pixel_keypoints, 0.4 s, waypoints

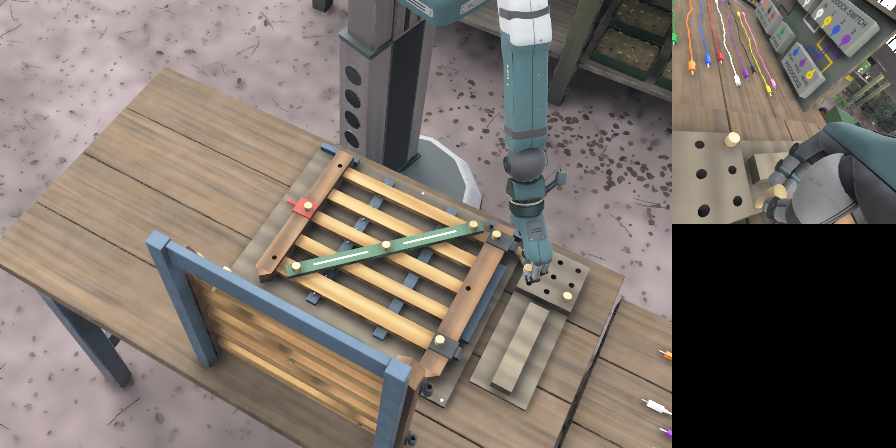R 392 86 1470, 1 54 84, 19 83 -53, 10, tips 15 35 123, 23 60 125, 6 60 125. Base. Camera 1397, 0 -53 -85

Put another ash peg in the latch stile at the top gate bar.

R621497496613538494613551498t501509497i499495498m500496498 B500500500
